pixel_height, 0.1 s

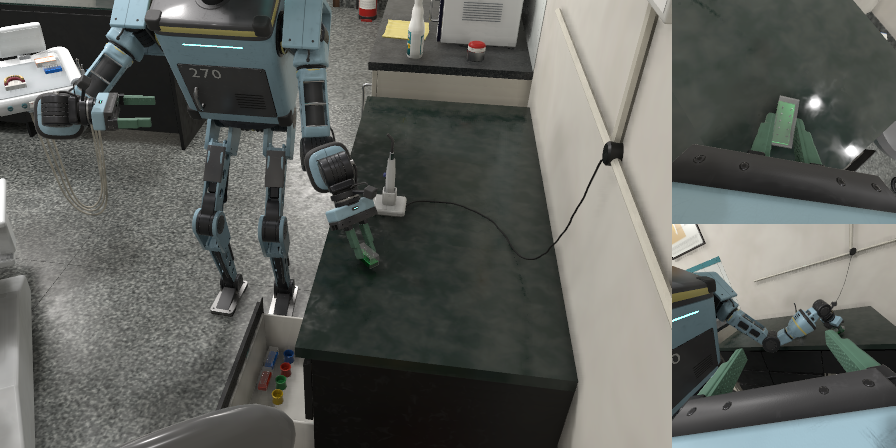R -452 700 1431, 99 7 14, 14 0 -99, 110. L 71 965 1223, 34 81 -47, -82 0 -58, 25. Camera 1432, 0 59 81, 100 0 0

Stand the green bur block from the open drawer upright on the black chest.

R147110732 L364251464500500500491
